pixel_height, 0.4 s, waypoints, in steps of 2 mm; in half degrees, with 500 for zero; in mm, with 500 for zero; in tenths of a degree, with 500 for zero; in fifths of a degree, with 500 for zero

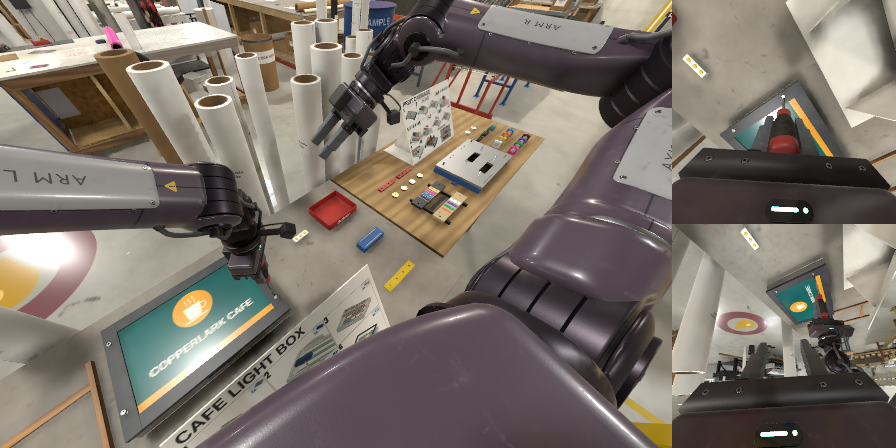R -33 267 439, -67 71 -23, 32 0 -95, 47. L -175 479 247, 0 100 0, 4 0 -100, 29. Base. Head -32 50. Camera 1577, 0 77 63, 100 0 0

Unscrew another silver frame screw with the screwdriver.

R320145655 L261271548500500500471 B500500500
